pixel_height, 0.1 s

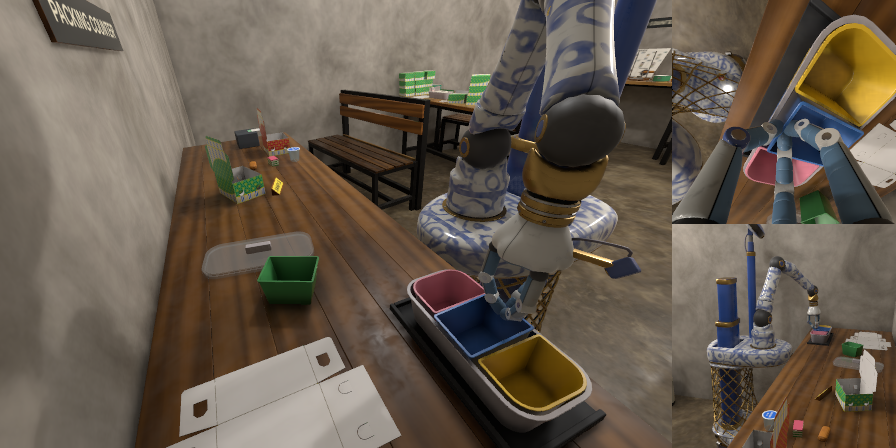R 230 341 320, -10 99 -3, -93 -10 -35, 0, tips 0 -9 147, 6 4 146, -5 4 147. Base. Camera 422, -3 50 87, 100 6 0

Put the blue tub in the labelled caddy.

R507306080500500500508t500516491i483489486m518488486
